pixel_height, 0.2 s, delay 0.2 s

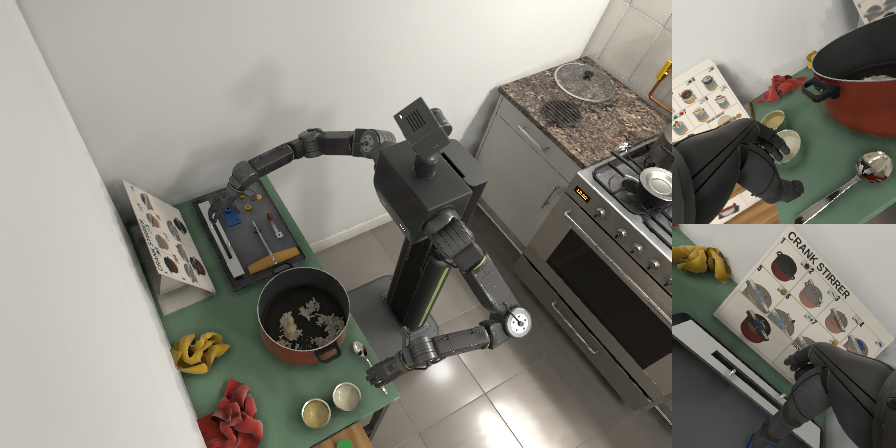R -310 1478 1088, 0 100 0, -88 0 -48, 81, tips 13 -10 103, 18 89 104, 3 90 105, -11 90 102, -24 88 86. L 220 1497 535, -11 97 21, 88 0 48, 35, tips 13 -15 105, 18 -63 105, 3 -63 105, -10 -64 102, -24 -66 92. Base. Camera 1620, 5 81 59, 100 -6 0

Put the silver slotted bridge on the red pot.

R220226099501500499484t500512501i500486501m500487500r500487500l500491504 L376369123500500500501t500500499i500500500m500500500r500500500l500500500 B500500500
